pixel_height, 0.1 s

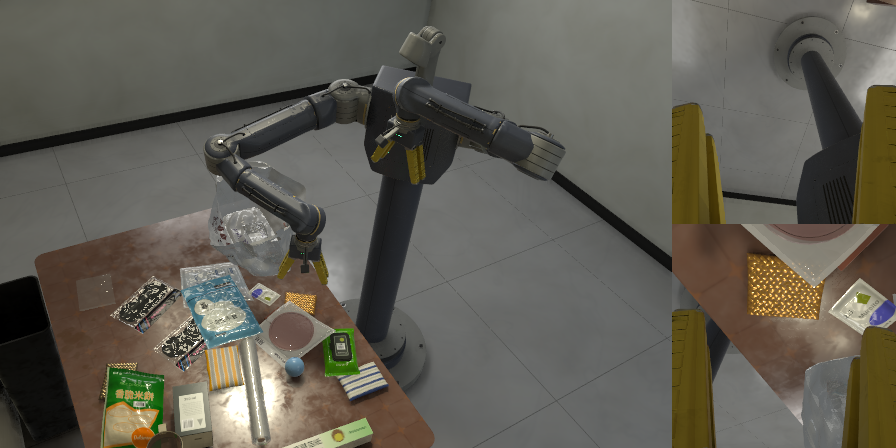R 22 1329 1257, 0 100 0, -100 0 9, 107. L 262 953 1334, 0 100 0, -75 0 66, 110. Camera 1456, 6 66 75, 100 -9 0

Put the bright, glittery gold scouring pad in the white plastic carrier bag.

R302278118 L396170503500500500501
